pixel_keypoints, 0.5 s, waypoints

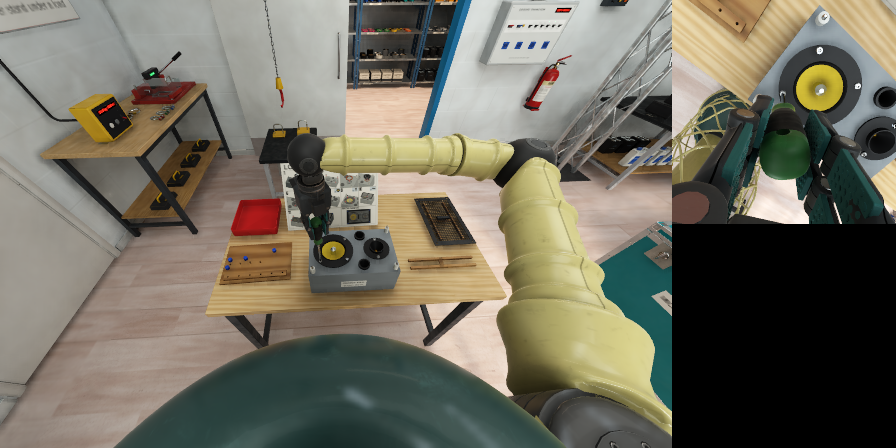R -56 9 643, 1 67 75, 90 -33 28, 30. Base. Head -5 48. Camera 797, 0 -67 -74

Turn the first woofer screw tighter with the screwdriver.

R476456502476505511484503492 B500500500 E500500
